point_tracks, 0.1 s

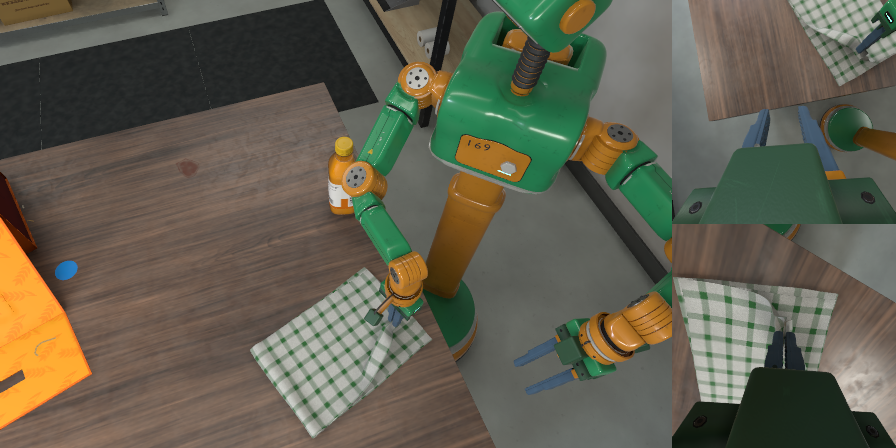R 125 203 1027, 0 54 84, 63 65 -42, 2. L 318 249 797, -43 55 71, -22 -83 51, 35. Camera 1043, 0 -52 -85
0: (400.0, 294.8, 0.926)
1: (390.1, 314.3, 1.031)
2: (397.3, 322.0, 1.022)
10: (585.5, 347.1, 0.711)
11: (520.3, 357.9, 0.811)
12: (534.4, 390.7, 0.783)

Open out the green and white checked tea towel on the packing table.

0: (378.8, 285.0, 0.926)
1: (371.3, 305.3, 1.032)
2: (377.6, 312.1, 1.023)
10: (585.4, 346.9, 0.711)
11: (520.3, 357.7, 0.811)
12: (534.4, 390.5, 0.783)
